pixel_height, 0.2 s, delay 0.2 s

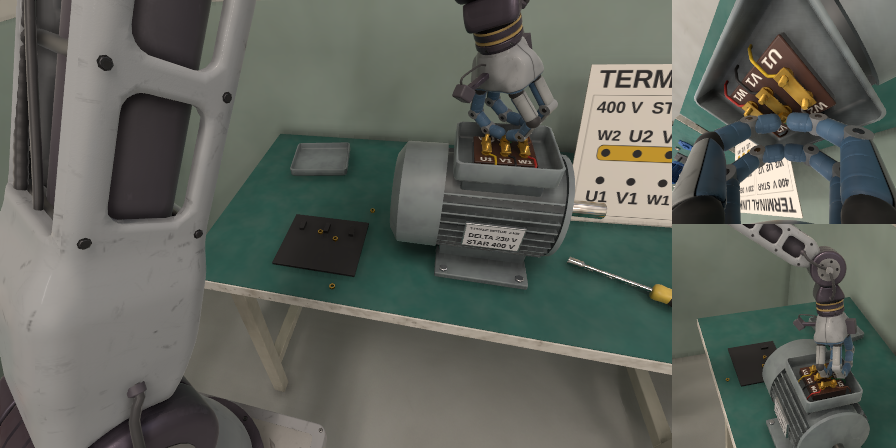R 269 302 522, 37 93 0, -51 21 83, 5, tips 18 -10 131, 18 11 131, -18 6 130, -18 -6 130. Base. Camera 535, -5 68 73, 100 7 0

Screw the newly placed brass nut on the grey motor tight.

R516134231501534499495t500503498i500493497m500497498r500503498 B500500500
